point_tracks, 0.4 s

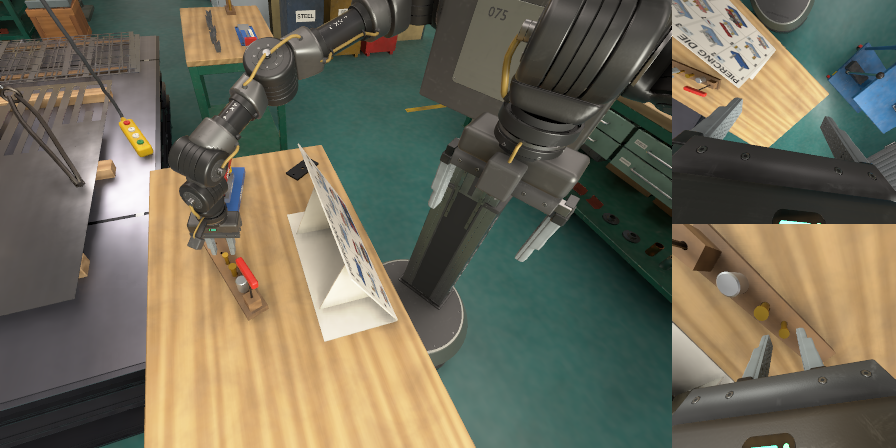R -287 65 850, -6 65 75, -100 1 -9, 35. L 177 -2 413, -6 65 76, 74 54 -40, 110. Base. Camera 1635, 6 -65 -76
0: (212.4, 216.8, 0.759)
1: (233.4, 248.1, 0.852)
2: (211.3, 248.5, 0.847)
10: (525.6, 140.1, 0.322)
11: (528.8, 251.1, 0.387)
12: (432.8, 194.7, 0.439)
base: (0.000, 0.000, 0.000)

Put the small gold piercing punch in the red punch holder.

0: (212.6, 217.8, 0.763)
1: (232.5, 248.9, 0.856)
2: (212.5, 249.2, 0.851)
10: (525.3, 139.8, 0.322)
11: (528.5, 250.9, 0.387)
12: (432.6, 194.5, 0.439)
